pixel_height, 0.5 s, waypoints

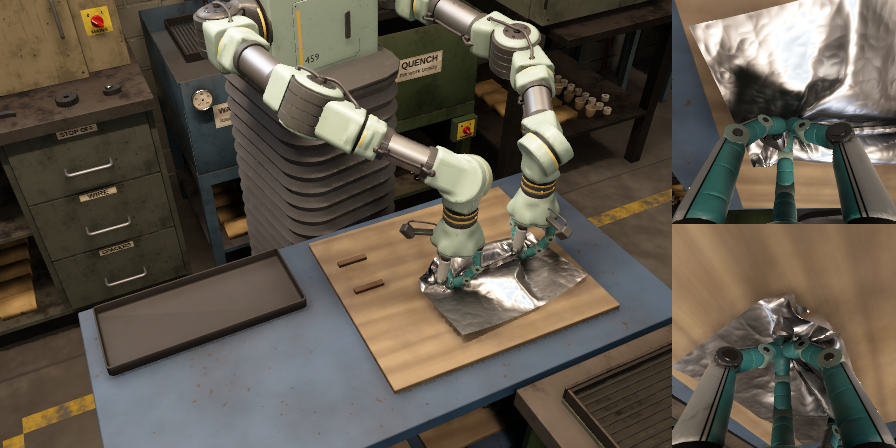R 187 889 885, 0 100 0, 61 0 79, 0, tips 0 -10 144, 7 2 145, -7 1 144. L 336 886 959, 0 100 0, -61 0 -79, 1, tips 0 11 144, 7 -2 144, -7 -2 145. Camera 921, -2 64 77, 100 4 0

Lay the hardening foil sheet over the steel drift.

R453280031500500500499t500495501i503504500m497504500 L526251036500500500499t500504501i503496500m497496499
